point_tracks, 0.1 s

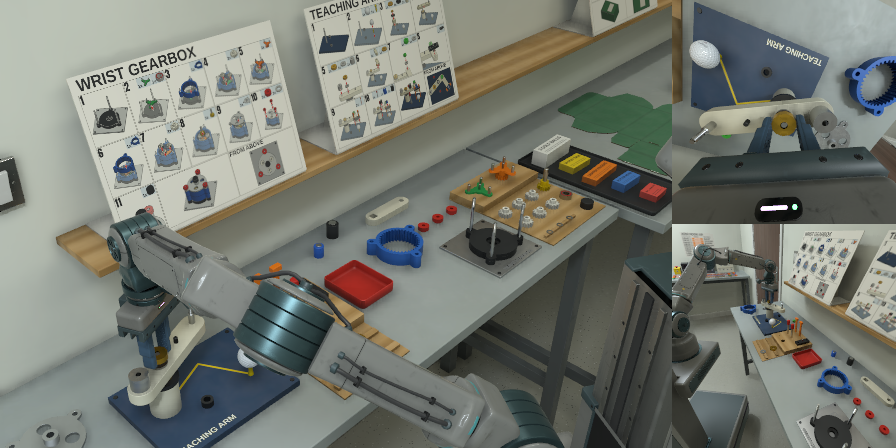R -297 213 1251, 1 85 53, -35 50 -79, 33. Base. Camera 989, 0 -84 -54
0: (146.0, 294.0, 1.187)
1: (164.5, 341.6, 1.272)
2: (147.3, 362.1, 1.230)
base: (0.000, 0.000, 0.000)

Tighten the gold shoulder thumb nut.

0: (145.9, 294.1, 1.187)
1: (163.5, 342.7, 1.270)
2: (148.2, 361.1, 1.232)
